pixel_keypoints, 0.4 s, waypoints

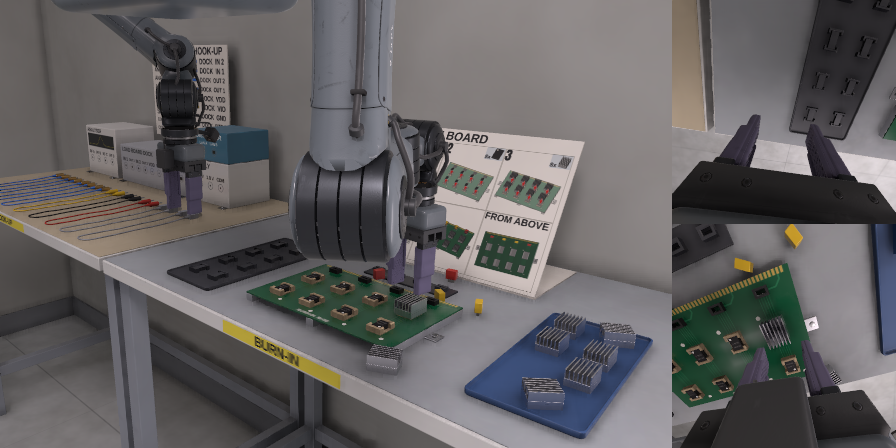R 112 86 913, -1 96 27, 62 22 -75, 46. L -303 -38 1187, -1 97 26, 74 18 -65, 60. Base. Camera 403, 1 -96 -26

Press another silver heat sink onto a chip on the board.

R564482427555591438568617419 L345380500360475500337465500
